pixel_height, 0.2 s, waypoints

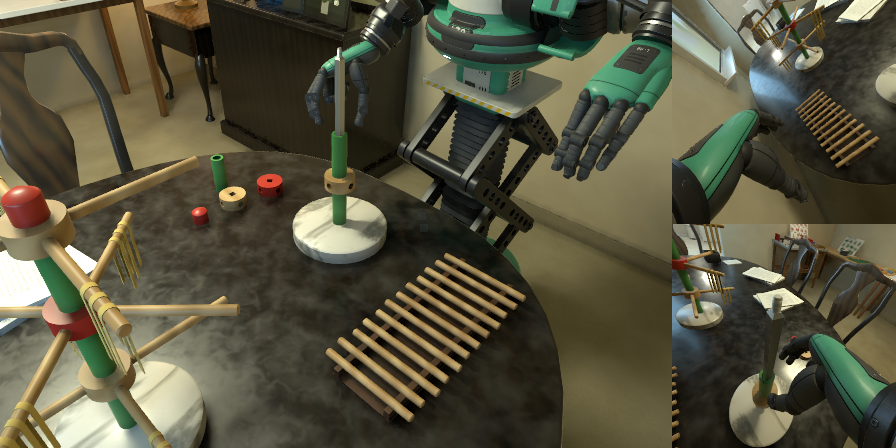R 4 383 802, -4 90 -44, -100 -1 6, 55, tips 15 12 125, 24 82 126, 7 82 126, -10 40 65, -22 39 57. L 327 314 562, 0 100 0, 78 0 63, 96, tips 15 12 123, 21 -106 124, 4 -106 125, -13 -107 122, -28 -104 102. Base. Camera 627, 0 61 79, 100 0 0

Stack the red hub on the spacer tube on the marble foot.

R329111243499500500518t500491500i500509500m500509500r500500501l501500501 L586148313 B500500500
